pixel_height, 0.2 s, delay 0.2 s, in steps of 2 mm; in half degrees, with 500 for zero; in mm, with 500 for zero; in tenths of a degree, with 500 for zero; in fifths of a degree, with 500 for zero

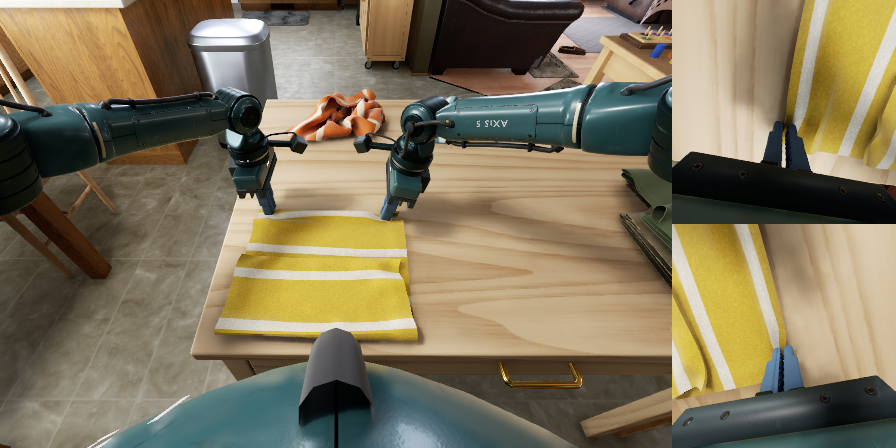R 102 463 450, -17 98 2, 9 0 100, 3. L -136 462 466, 9 100 0, -8 0 -100, 6. Base. Head 0 48. Camera 1281, 0 74 67, 100 0 0

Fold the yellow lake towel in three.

R388209421499499499502 L265204420499499500501 B500500500 E500500
